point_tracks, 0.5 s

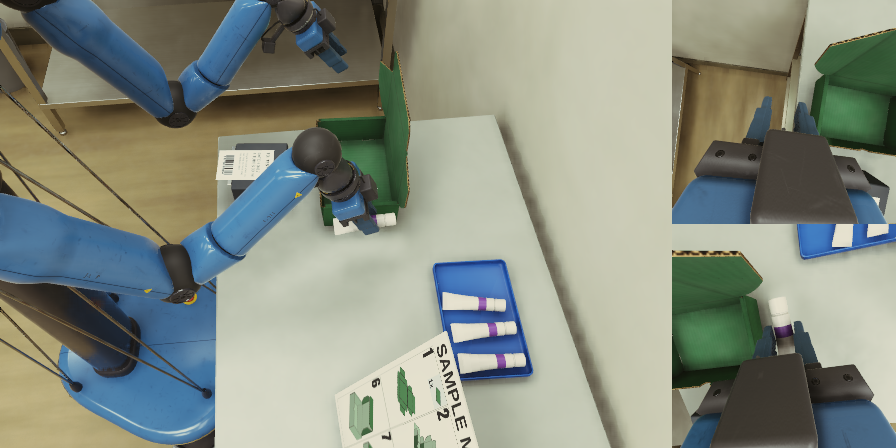R 61 -8 976, 40 45 80, 8 85 -52, 28. L 7 -353 1127, 57 36 74, 7 87 -48, 34. Base. Camera 1827, 0 -52 -86
0: (342.5, 185.9, 0.880)
1: (366.4, 207.8, 0.988)
2: (369.4, 229.8, 0.963)
10: (303.7, 21.3, 1.039)
11: (339.2, 66.9, 1.114)
12: (337.4, 48.6, 1.140)
base: (0.000, 0.000, 0.000)

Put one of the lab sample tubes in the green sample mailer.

0: (334.0, 136.8, 0.934)
1: (357.5, 163.2, 1.042)
2: (359.9, 181.5, 1.019)
10: (303.7, 21.3, 1.039)
11: (339.2, 66.8, 1.114)
12: (337.4, 48.5, 1.140)
